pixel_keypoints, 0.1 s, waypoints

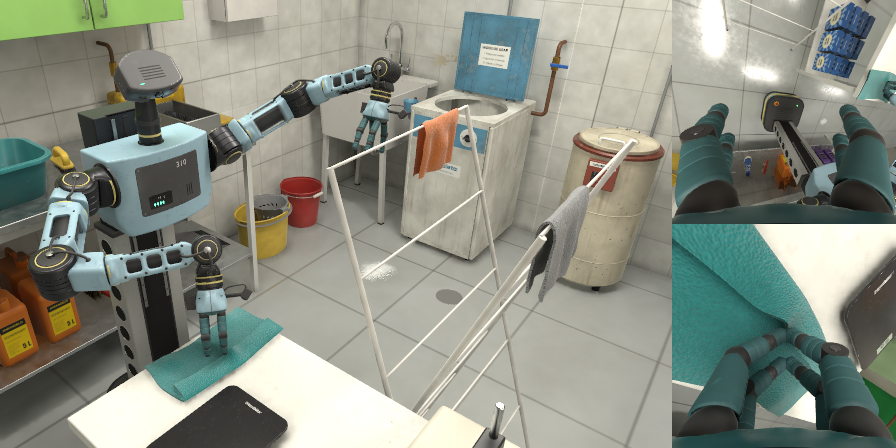R -267 276 1188, 9 100 2, 21 0 -98, 0, tips 18 -3 131, 19 7 132, -19 7 131, -19 -3 131. L 98 -225 1565, -20 96 20, -39 11 -91, 112, tips 19 66 131, 19 -66 131, -19 -66 131, -19 66 131. Camera 1701, 2 -88 -48

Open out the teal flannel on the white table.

R375599498t500511494i500481490m500484492r500516492 L541323499524384500539385500
